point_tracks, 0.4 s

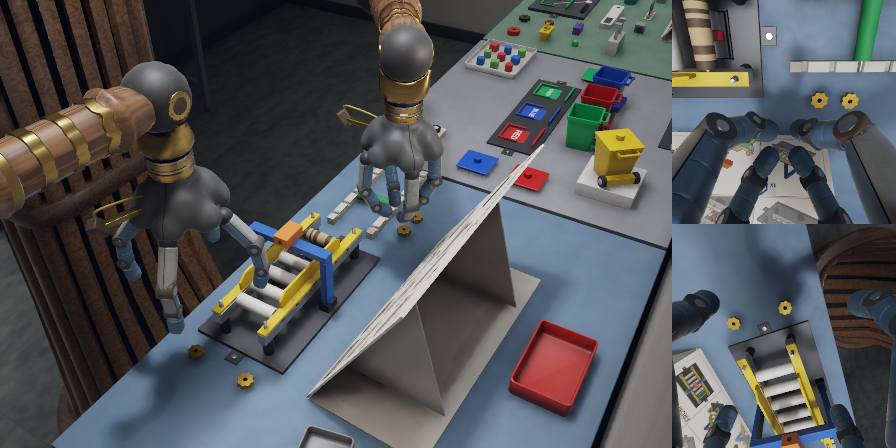R -201 71 968, 3 77 63, 12 -63 77, 166, tips 0 -93 179, 92 0 179, 0 92 179, -93 0 179. L 108 -30 1164, 3 77 64, -22 -62 76, 23, tips 0 22 178, 21 0 177, 0 -21 177, -20 0 177. Base. Camera 827, -3 -77 -63
0: (179.5, 206.3, 0.892)
1: (174.9, 320.9, 0.897)
2: (211.2, 230.9, 1.039)
3: (0.000, -0.093, 0.179)
4: (0.092, 0.000, 0.179)
5: (0.000, 0.092, 0.179)
6: (-0.093, 0.000, 0.179)
10: (400.6, 146.5, 1.088)
11: (394.5, 198.1, 1.180)
12: (401.7, 213.0, 1.148)
13: (0.000, 0.022, 0.178)
14: (0.021, 0.000, 0.177)
15: (0.000, -0.021, 0.177)
16: (-0.020, 0.000, 0.177)
base: (0.000, 0.000, 0.000)

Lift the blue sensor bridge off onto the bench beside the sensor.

0: (221.7, 181.1, 0.923)
1: (175.5, 274.8, 0.957)
2: (285.5, 221.6, 1.042)
3: (0.000, -0.094, 0.179)
4: (0.093, 0.000, 0.179)
5: (0.000, 0.093, 0.179)
6: (-0.094, 0.000, 0.178)
10: (397.1, 145.6, 1.071)
11: (391.2, 198.1, 1.163)
12: (398.5, 213.2, 1.131)
13: (0.000, 0.022, 0.179)
14: (0.022, 0.000, 0.179)
15: (0.000, -0.022, 0.179)
16: (-0.022, 0.000, 0.179)
